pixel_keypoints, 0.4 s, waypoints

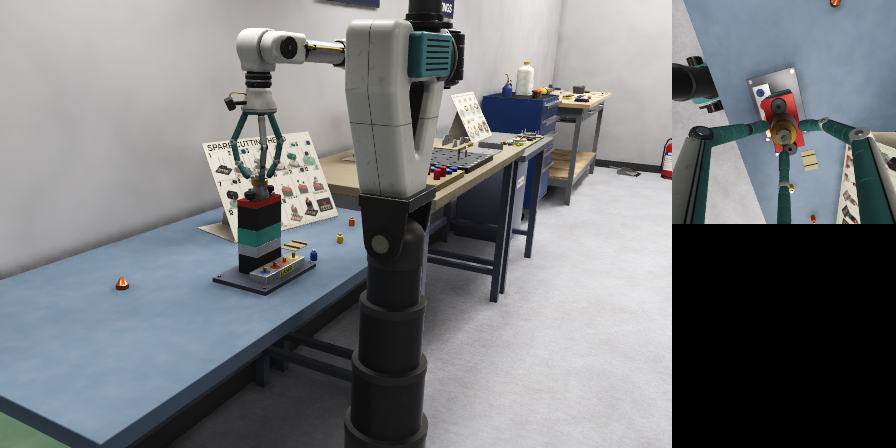R -180 -116 1400, -3 96 29, -28 -28 92, 45, tips 0 -29 199, 25 14 200, -25 15 199. Base. Camera 548, 3 -96 -29

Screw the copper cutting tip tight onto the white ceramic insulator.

R407325484410406494405400476t500513497i483491496m516491496 B500500500
